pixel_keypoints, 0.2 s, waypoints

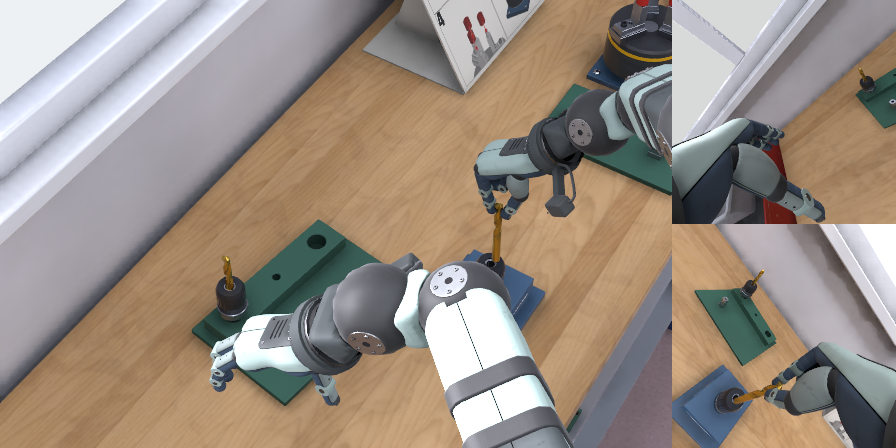R 194 -20 1341, 3 65 76, -86 -37 35, 1, tips 13 29 105, 13 46 106, 6 37 53, -9 36 47. L -51 143 1028, 2 64 77, 94 26 -24, 81, tips 13 10 103, 18 -89 104, 3 -89 105, -11 -90 102. Base. Camera 1229, -1 -64 -77

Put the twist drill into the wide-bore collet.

R669369501666479502654471501t501510497i501490496m500500500r500499500 L436617500495755500394707500 B500500500
